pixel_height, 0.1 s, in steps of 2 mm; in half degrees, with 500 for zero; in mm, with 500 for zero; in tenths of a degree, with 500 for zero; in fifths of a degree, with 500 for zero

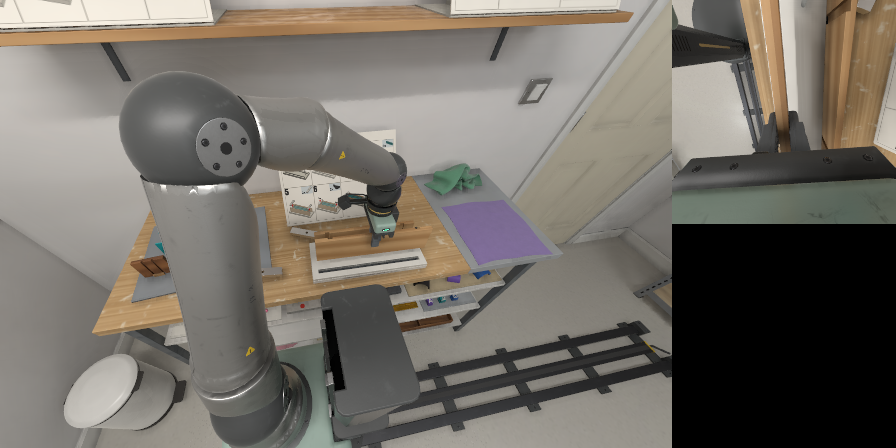R 103 515 405, -1 100 0, -15 0 99, 12. Base. Head -100 48. Camera 1526, 0 74 67, 100 0 0

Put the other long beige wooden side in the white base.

R371247488500500500488 E500500
